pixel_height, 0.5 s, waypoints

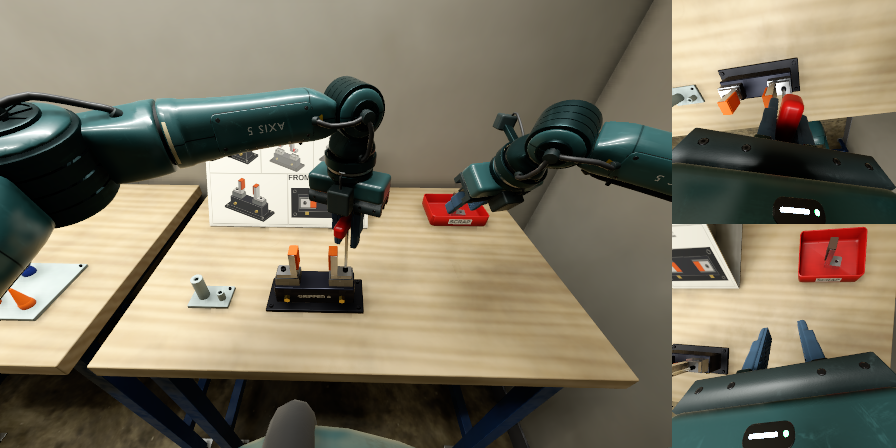R 241 299 426, -13 85 52, 97 1 22, 38. L 19 308 344, -1 100 -1, 92 0 -39, 17. Base. Head -8 39. Camera 468, 0 63 78, 100 0 0

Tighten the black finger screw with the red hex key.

R462204170 L345239155501414501483 B500500500 E499499
